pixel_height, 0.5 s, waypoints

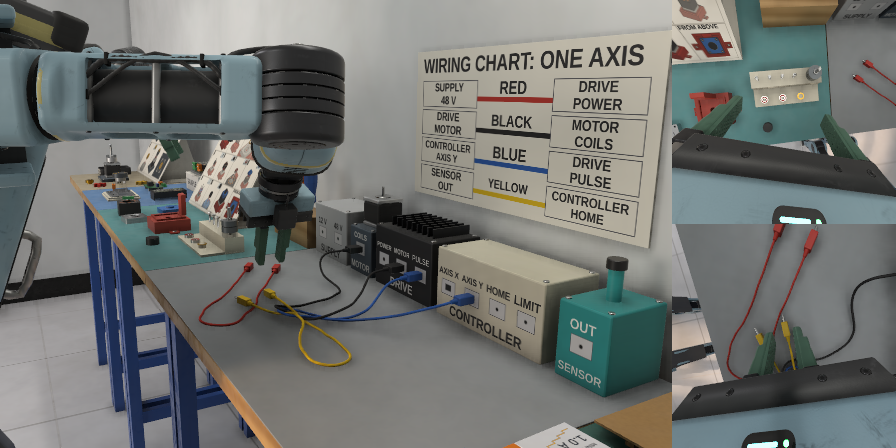R -111 274 994, -16 94 30, 87 0 49, 26. L -358 138 1365, 41 91 8, 18 0 -98, 110. Base. Camera 350, 0 22 98, 100 0 0

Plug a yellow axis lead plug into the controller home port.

R269265058501499500500 L174151213 B500500500
